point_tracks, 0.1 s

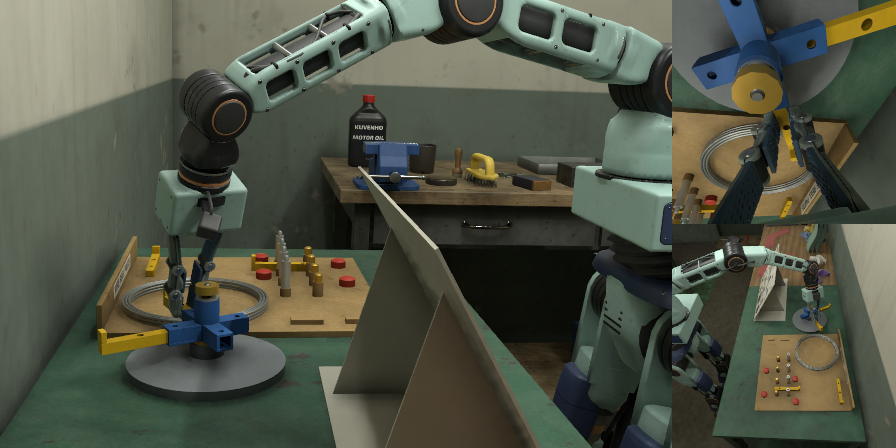R -199 99 1057, -22 84 49, -85 8 -52, 13. Base. Camera 1249, 4 -98 -21
0: (196.2, 221.5, 0.998)
1: (196.3, 296.3, 1.066)
2: (172.4, 299.7, 1.049)
base: (0.000, 0.000, 0.000)

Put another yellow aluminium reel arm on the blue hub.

0: (194.7, 221.6, 0.997)
1: (190.4, 296.9, 1.063)
2: (171.6, 299.8, 1.048)
